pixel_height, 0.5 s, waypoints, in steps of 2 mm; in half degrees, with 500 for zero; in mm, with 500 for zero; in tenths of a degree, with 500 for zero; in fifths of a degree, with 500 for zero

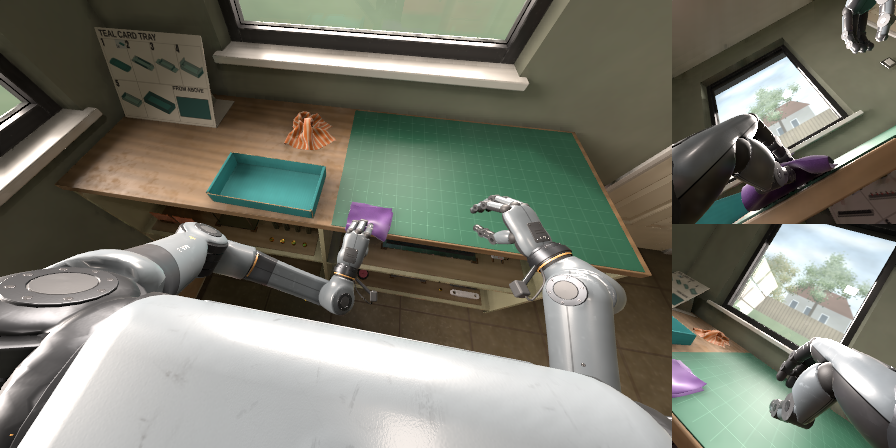R 341 457 276, -23 78 58, -8 -61 79, 27, tips 17 25 123, 25 68 125, 6 68 124, -15 69 121. L 94 582 322, 35 40 85, -7 91 -40, 0, tips 16 -35 124, 24 -51 125, 6 -50 125, -13 -48 121. Base. Head 10 60. Camera 1418, 0 87 50, 100 0 0

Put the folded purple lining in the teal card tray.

R478218481500500500501t500500500i500500500m500500500r500500500 L369204454437492508501t502483494i499512495m500505498r500500500 B500500500 E499500
